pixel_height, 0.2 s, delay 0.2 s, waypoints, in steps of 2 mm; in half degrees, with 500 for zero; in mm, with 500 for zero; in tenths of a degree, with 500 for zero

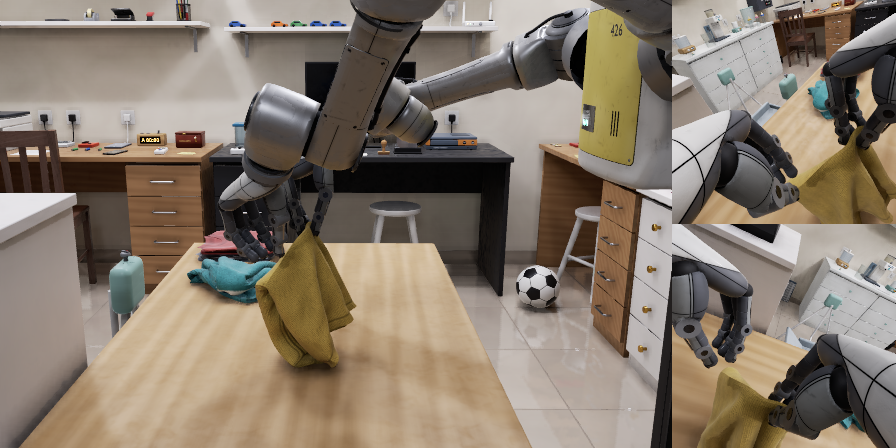R -46 250 1019, 0 98 -18, -97 4 22, 3, tips 17 39 135, 26 57 137, 6 59 137, -11 52 132. L -94 257 925, 24 94 25, 79 -4 -61, 7, tips 17 -39 135, 25 -62 135, 6 -62 136, -12 -63 132. Base. Camera 1222, 0 24 97, 100 0 0

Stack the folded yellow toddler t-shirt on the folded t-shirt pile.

R306225486500501500497t502519494i497488496m500491496r500500500 L263248480515509490511t499505500i500494500m500495500r500496500 B500500500
